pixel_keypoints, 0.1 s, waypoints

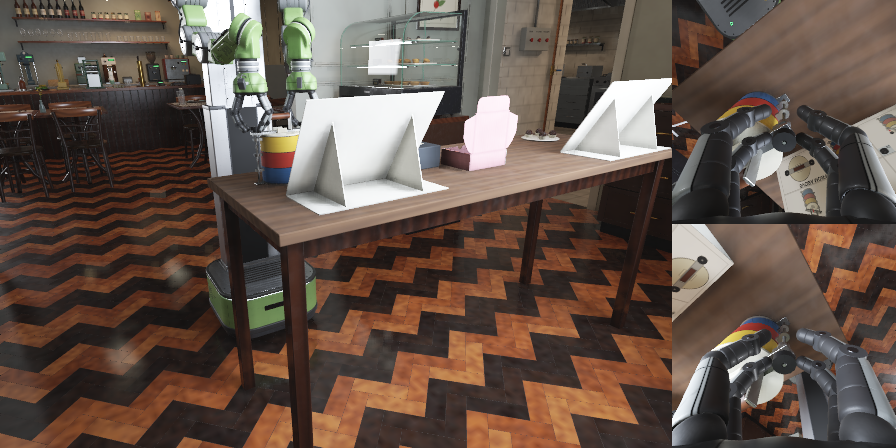R -238 -279 1258, 2 94 35, -100 0 6, 27, tips 18 -21 147, 18 22 146, -18 22 147, -18 -22 147. L -103 -320 1367, 2 94 34, 100 0 -6, 27, tips 18 21 147, 18 -22 147, -18 -22 146, -18 22 147. Base. Camera 1160, -2 -94 -34

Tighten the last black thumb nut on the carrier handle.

R412289501422354498410355504t500503499i500495499m500495500r500505500 L466287499473346496462347502t500497499i500504499m500504499r500495500 B500500500
